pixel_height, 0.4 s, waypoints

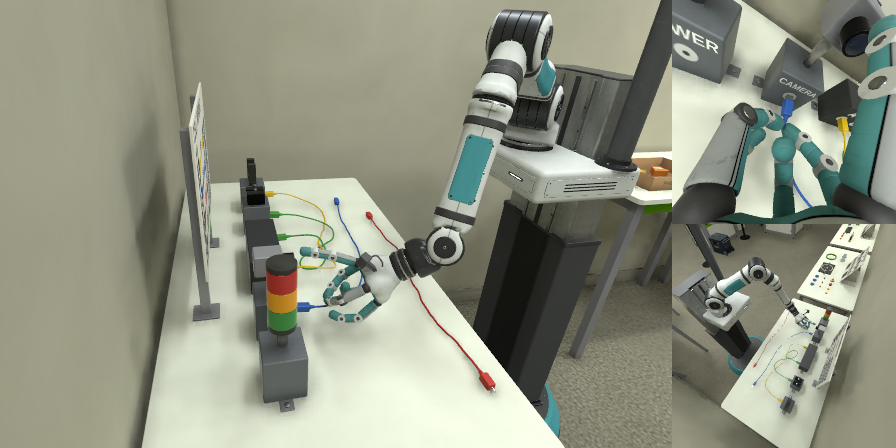R 12 521 689, -85 53 2, 18 25 95, 10, tips 0 -14 140, 111 -36 130, 3 4 144, 12 -17 93, -31 -10 147. Base. Camera 597, 2 46 89, 100 -5 0

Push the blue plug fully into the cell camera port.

R331289080454512474501t500500500i500500500m500500501r500500500l500500500 B500500500
